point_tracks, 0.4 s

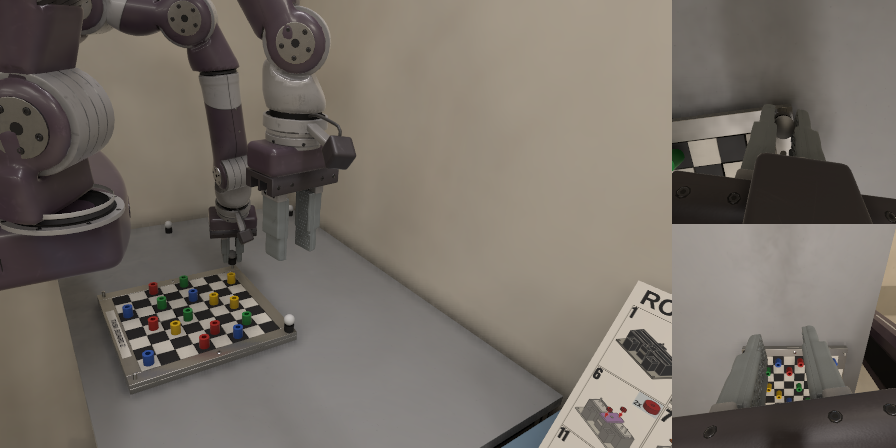R -53 22 562, -7 92 39, -72 22 -66, 34. L -230 68 1044, -15 75 64, 96 -5 29, 18. Base. Camera 533, 7 -92 -39
0: (293.7, 142.0, 0.515)
1: (307.2, 236.1, 0.579)
2: (271.8, 247.3, 0.544)
10: (231.9, 212.0, 0.968)
11: (239.8, 253.1, 1.050)
12: (222.4, 254.3, 1.039)
base: (0.000, 0.000, 0.000)

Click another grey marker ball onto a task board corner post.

0: (293.8, 142.1, 0.515)
1: (307.4, 236.2, 0.579)
2: (272.0, 247.4, 0.544)
10: (231.9, 215.0, 0.968)
11: (235.8, 256.1, 1.048)
12: (226.5, 256.7, 1.042)
